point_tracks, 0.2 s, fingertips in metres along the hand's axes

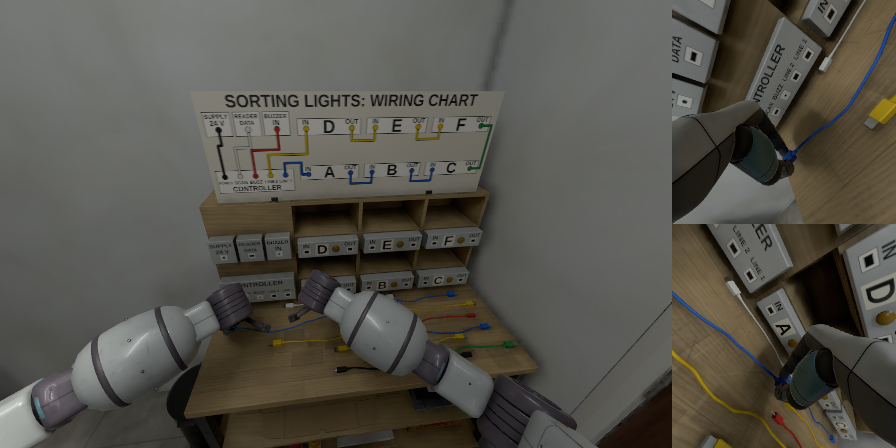R 22 281 810, 46 73 50, -19 -47 86, 2, tips 21 42 153, 24 74 155, 9 56 78. L -331 313 763, -47 78 41, 3 48 -88, 2, tips 22 -42 153, 24 -73 156, 9 -56 78. Base. Head 0 29. Camera 694, 0 -88 -48
0: (324.1, 286.4, 0.750)
1: (342.4, 311.0, 0.801)
2: (341.0, 305.9, 0.820)
3 thumb: (0.021, 0.042, 0.153)
4 index: (0.024, 0.074, 0.155)
5 middle: (0.009, 0.056, 0.078)
10: (240.3, 298.8, 0.713)
11: (227.0, 327.2, 0.753)
12: (229.5, 321.1, 0.772)
13 thumb: (0.022, -0.042, 0.153)
14 index: (0.024, -0.073, 0.156)
15 middle: (0.009, -0.056, 0.078)
base: (0.000, 0.000, 0.000)
head: (-0.001, 0.501)

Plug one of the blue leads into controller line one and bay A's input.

0: (325.1, 285.0, 0.748)
1: (343.3, 309.4, 0.800)
2: (342.0, 304.8, 0.817)
3 thumb: (0.023, 0.052, 0.150)
4 index: (0.025, 0.064, 0.152)
10: (240.9, 298.7, 0.709)
11: (227.9, 325.4, 0.755)
12: (230.8, 320.0, 0.773)
13 thumb: (0.025, -0.053, 0.150)
14 index: (0.026, -0.059, 0.152)
